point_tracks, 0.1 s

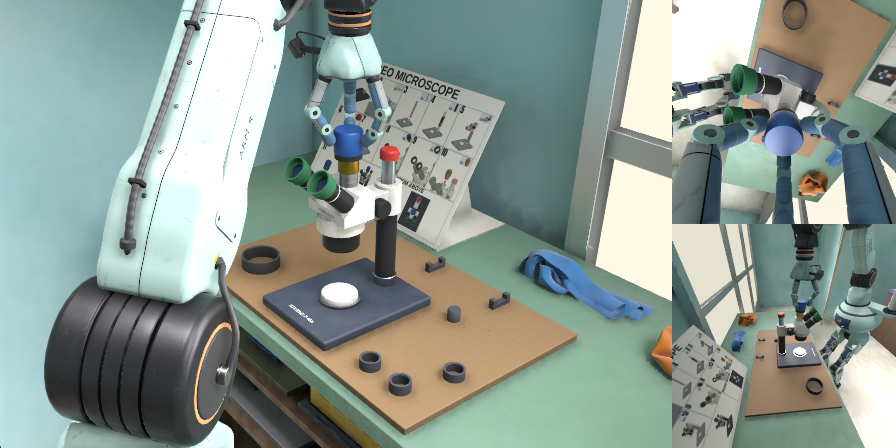R 19 -132 1149, 0 89 45, 88 -21 42, 43, tips 0 -30 146, 25 15 146, -25 14 146. Base. Camera 701, 1 -90 -44
0: (348.4, 51.4, 1.094)
1: (328.7, 136.2, 1.136)
2: (366.4, 129.1, 1.162)
3: (0.000, -0.030, 0.146)
4: (0.025, 0.015, 0.146)
5: (-0.025, 0.014, 0.146)
base: (0.000, 0.000, 0.000)

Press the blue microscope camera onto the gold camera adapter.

0: (348.7, 42.4, 1.089)
1: (320.7, 129.5, 1.125)
2: (374.5, 119.6, 1.162)
3: (0.000, -0.043, 0.146)
4: (0.038, 0.022, 0.146)
5: (-0.038, 0.022, 0.146)
